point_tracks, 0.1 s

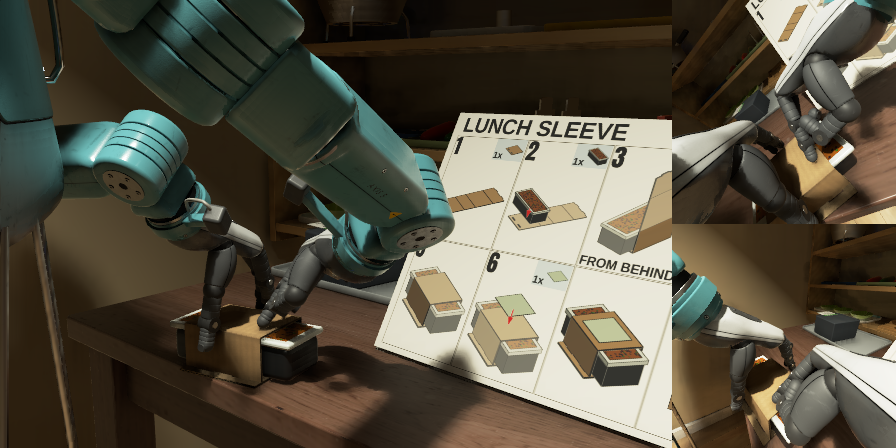R -70 99 795, -64 75 16, 2 -19 98, 0, tips 21 44 80, 17 46 124, 6 44 74. L -107 106 828, 4 97 24, -49 23 -84, 96, tips 15 7 124, 21 -105 125, 4 -107 126. Base. Camera 310, -1 -98 -19
0: (341.2, 231.8, 0.776)
1: (266.4, 321.1, 0.785)
2: (268.5, 315.0, 0.805)
3: (0.021, 0.044, 0.080)
4: (0.017, 0.046, 0.124)
5: (0.006, 0.044, 0.074)
10: (228.7, 212.9, 0.799)
11: (202.9, 339.4, 0.780)
12: (267.1, 303.2, 0.877)
13: (0.015, 0.007, 0.124)
14: (0.021, -0.105, 0.125)
15: (0.004, -0.107, 0.126)
base: (0.000, 0.000, 0.000)

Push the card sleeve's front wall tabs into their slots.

0: (343.4, 218.4, 0.769)
1: (268.7, 308.9, 0.780)
2: (271.0, 303.1, 0.799)
4: (0.014, 0.068, 0.128)
5: (0.006, 0.044, 0.075)
10: (228.9, 188.0, 0.796)
11: (201.6, 314.1, 0.774)
12: (266.4, 282.4, 0.872)
13: (0.015, 0.011, 0.123)
14: (0.021, -0.106, 0.125)
15: (0.004, -0.107, 0.125)
